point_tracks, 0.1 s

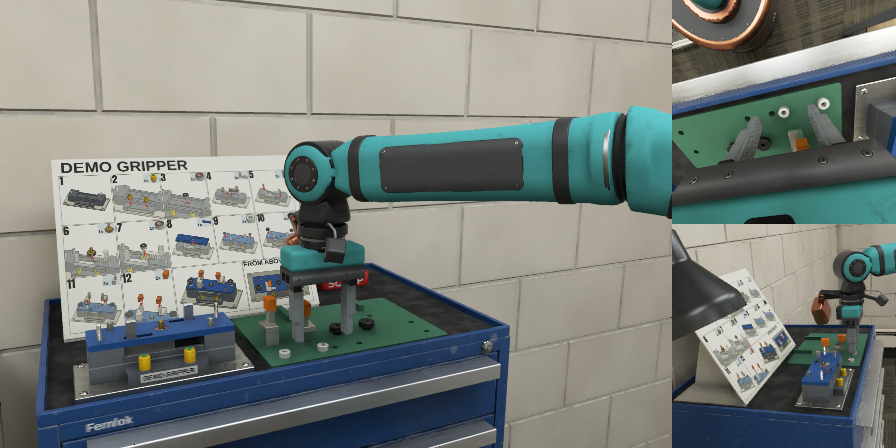R -19 149 815, 0 98 17, -90 7 -42, 65. Camera 323, 1 -98 -18
0: (321.8, 245.2, 0.794)
1: (348.3, 323.2, 0.833)
2: (294.0, 331.9, 0.797)

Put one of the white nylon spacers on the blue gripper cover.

0: (321.9, 246.2, 0.795)
1: (348.4, 324.1, 0.834)
2: (294.1, 332.9, 0.798)
